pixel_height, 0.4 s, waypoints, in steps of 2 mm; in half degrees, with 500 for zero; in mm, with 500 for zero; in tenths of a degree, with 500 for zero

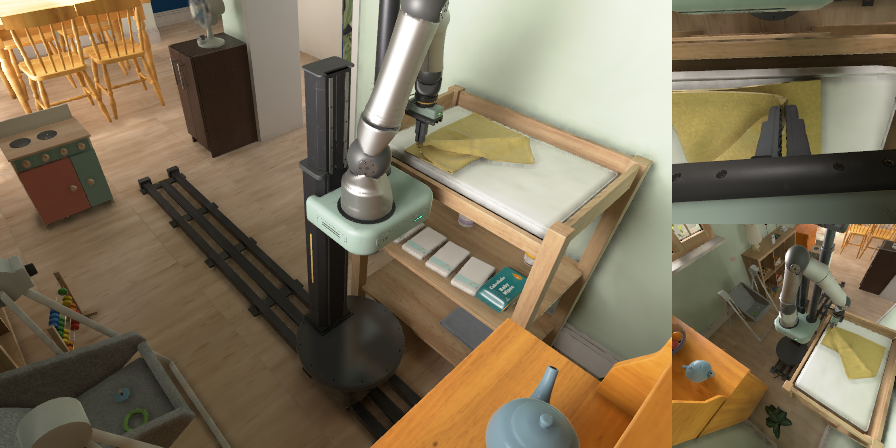R 275 727 1280, 0 100 0, -70 0 72, 4. Base. Camera 1689, 0 65 76, 100 -1 0

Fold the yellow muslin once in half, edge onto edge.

R411143466501499500528 B500500500
